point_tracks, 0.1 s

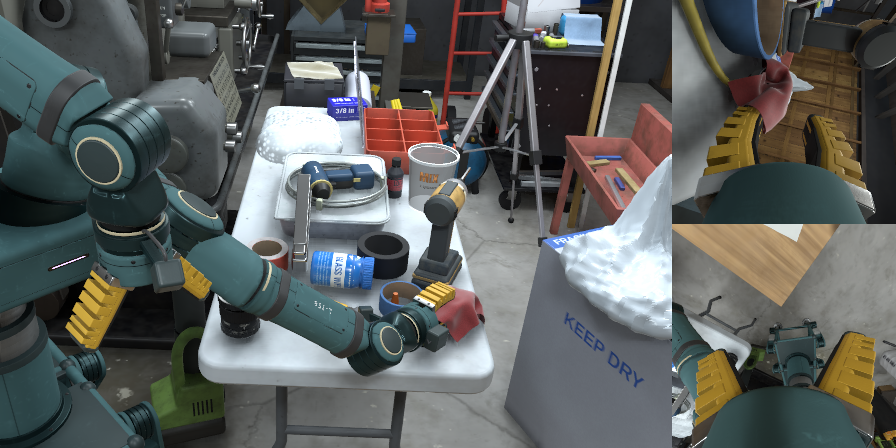R -199 98 701, -4 86 50, -72 33 -61, 87. L 178 148 1155, 62 -20 76, 16 -92 -37, 45. Camera 772, 4 -86 -51
0: (130.2, 217.3, 0.640)
1: (187.4, 297.1, 0.733)
2: (95.4, 339.7, 0.668)
10: (400.9, 331.3, 1.064)
11: (443.2, 292.5, 1.143)
12: (434.9, 325.3, 1.167)

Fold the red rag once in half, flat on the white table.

0: (130.0, 217.5, 0.640)
1: (187.2, 297.3, 0.733)
2: (95.2, 339.9, 0.668)
10: (400.8, 331.3, 1.064)
11: (443.2, 290.8, 1.141)
12: (435.9, 322.7, 1.166)
